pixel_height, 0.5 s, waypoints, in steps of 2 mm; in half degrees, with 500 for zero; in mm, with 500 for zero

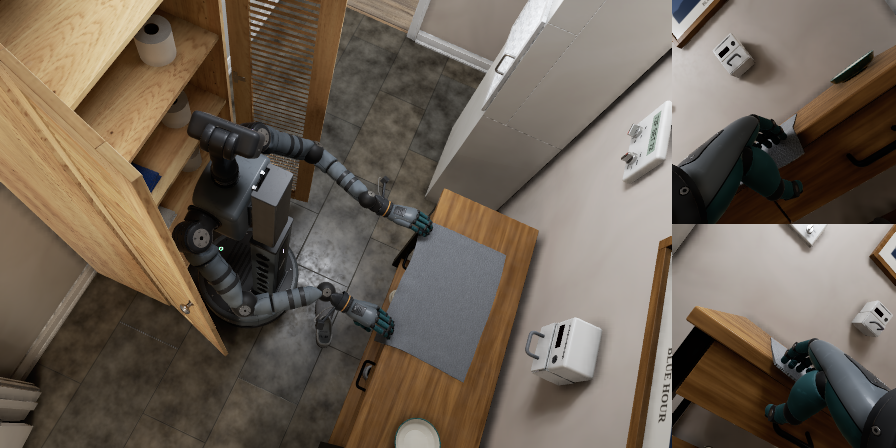R 517 1605 667, 64 73 -25, 68 -69 -26, 68, tips 15 6 124, 22 88 125, 4 88 125, -12 88 121, -27 88 110. L 352 1605 287, 61 73 -31, -65 68 34, 67, tips 15 -6 124, 21 -88 126, 4 -88 125, -12 -88 122, -27 -89 109. Camera 2402, 12 92 38, 99 -13 0

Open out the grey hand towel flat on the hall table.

R421226401500500500496t500504500i499496501m500497500r500494500l500497500 L378332398500500500494t500497500i500503499m500502500r500504500l499503500
